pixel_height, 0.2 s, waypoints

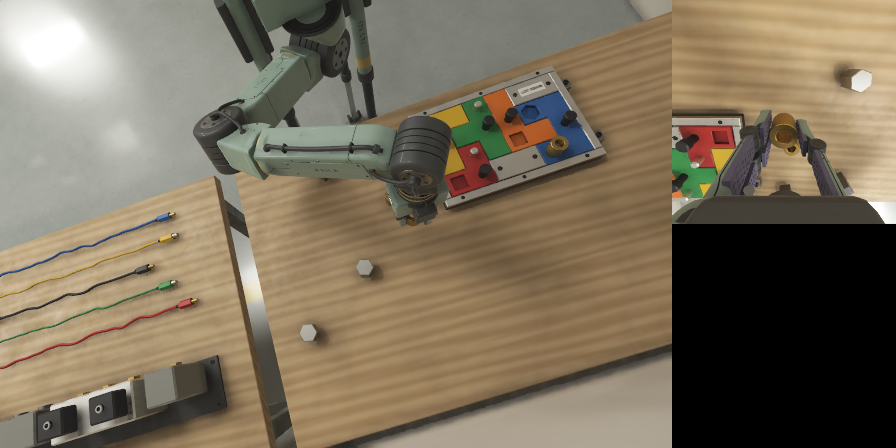R 37 668 217, 0 100 0, -96 0 -29, 31. Base. Camera 769, -16 94 29, 99 16 0

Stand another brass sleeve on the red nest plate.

R428196112500500500469
